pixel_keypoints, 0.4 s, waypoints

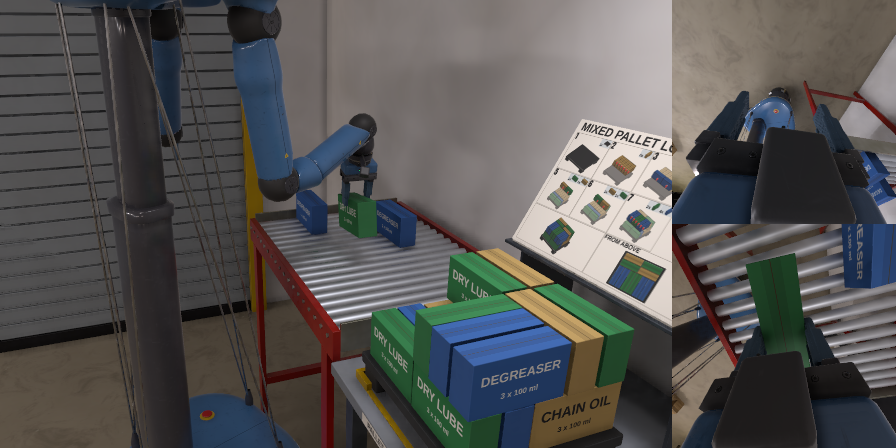R 58 -71 1676, -6 85 52, 95 -10 28, 55. L -633 -241 2097, -1 94 34, 93 -12 36, 94. Base. Camera 687, 1 -94 -34

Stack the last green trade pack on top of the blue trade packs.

R543409412532470423556468409 L323350500 B500500500
